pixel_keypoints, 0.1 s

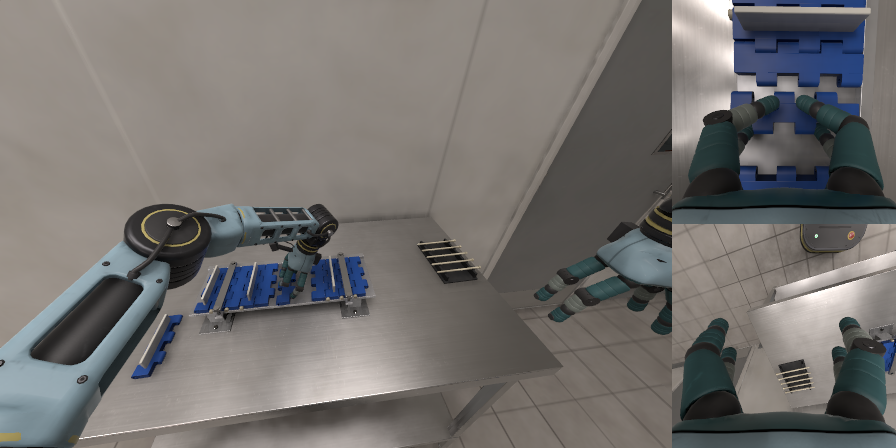R 396 128 337, 0 83 56, -99 -8 12, 112, tips 19 -66 131, 19 66 131, -19 66 131, -19 -66 131. L -137 164 643, -45 77 46, -12 -56 82, 16, tips 19 20 128, 19 -12 126, -19 -41 131, -19 42 131. Base. Camera 574, 0 -83 -56

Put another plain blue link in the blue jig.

R826534500811633500712617500i500500500 L468539505452578499451589510t500500500i500500500m500526496r500474496 B500500500
